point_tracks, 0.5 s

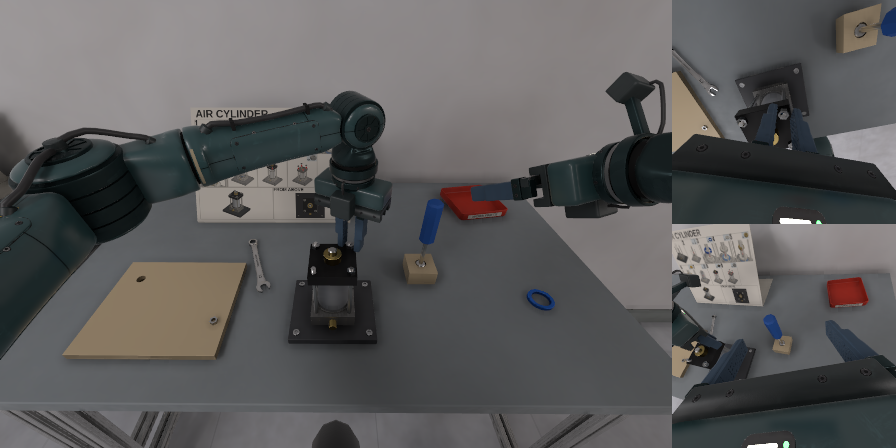R 257 -55 424, -28 -2 96, 94 -21 27, 110. L 25 29 510, 0 79 61, 89 28 -36, 20. Base. Head 0 38. Camera 497, 0 -79 -62
0: (611.1, 173.1, 0.308)
1: (476.4, 193.1, 0.406)
2: (546.7, 177.0, 0.441)
10: (352.0, 178.9, 0.436)
11: (360.3, 243.3, 0.503)
12: (339.3, 236.4, 0.517)
base: (0.000, 0.000, 0.000)
head: (0.000, 0.663)

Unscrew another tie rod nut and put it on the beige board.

0: (611.3, 173.1, 0.308)
1: (476.5, 193.0, 0.406)
2: (546.8, 177.0, 0.441)
10: (352.2, 178.7, 0.435)
11: (354.2, 242.6, 0.503)
12: (345.0, 236.7, 0.515)
head: (0.002, 0.661)
